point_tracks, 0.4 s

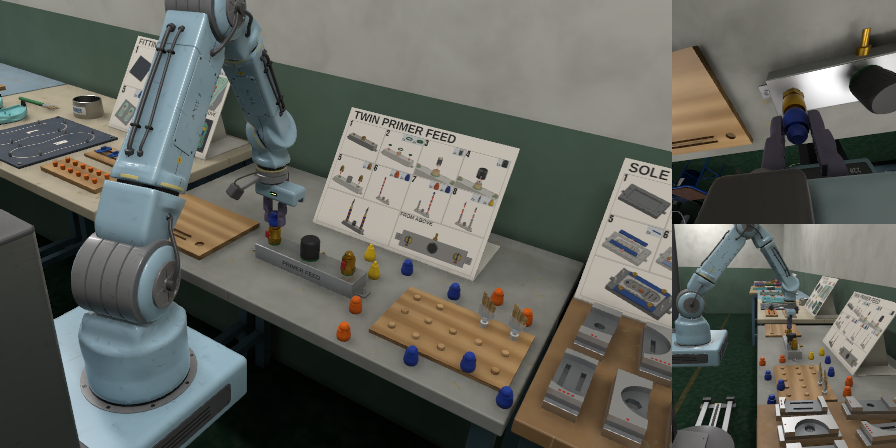R -141 -16 1208, -7 88 47, 83 31 -46, 24. Base. Camera 662, 7 -88 -47
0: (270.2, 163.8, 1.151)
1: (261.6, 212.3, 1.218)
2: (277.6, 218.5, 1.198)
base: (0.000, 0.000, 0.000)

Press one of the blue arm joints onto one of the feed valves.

0: (270.2, 167.0, 1.155)
1: (263.4, 215.8, 1.220)
2: (275.8, 220.7, 1.204)
